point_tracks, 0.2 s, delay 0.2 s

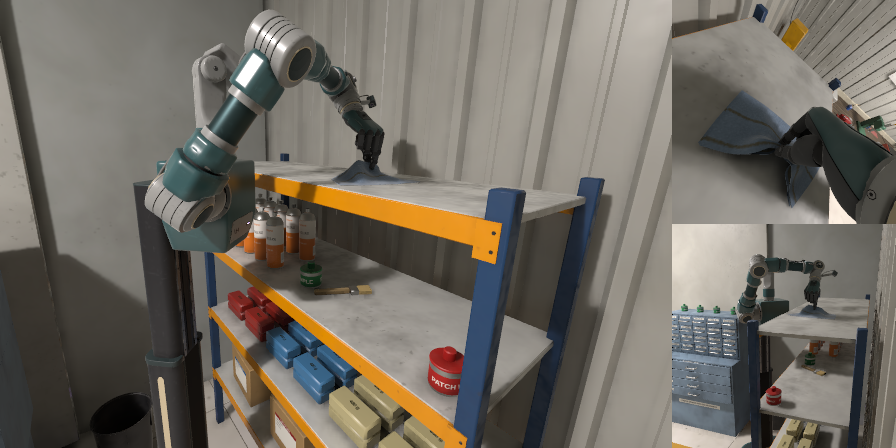R 86 -159 838, -3 97 25, 64 21 -74, 0, tips 15 43 125, 16 58 127, 6 45 63, -10 43 56, -22 42 50. Camera 1490, 3 -97 -24
0: (370.2, 115.0, 0.809)
1: (365.0, 162.5, 0.846)
2: (370.4, 163.1, 0.831)
3: (0.015, 0.043, 0.125)
4: (0.016, 0.058, 0.127)
5: (0.006, 0.045, 0.063)
6: (-0.010, 0.043, 0.056)
7: (-0.022, 0.042, 0.050)

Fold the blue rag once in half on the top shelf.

0: (367.3, 123.5, 0.819)
1: (362.2, 170.1, 0.856)
2: (367.6, 170.7, 0.841)
3: (0.019, 0.081, 0.107)
4: (0.024, 0.019, 0.106)
6: (-0.011, 0.043, 0.056)
7: (-0.021, 0.041, 0.051)
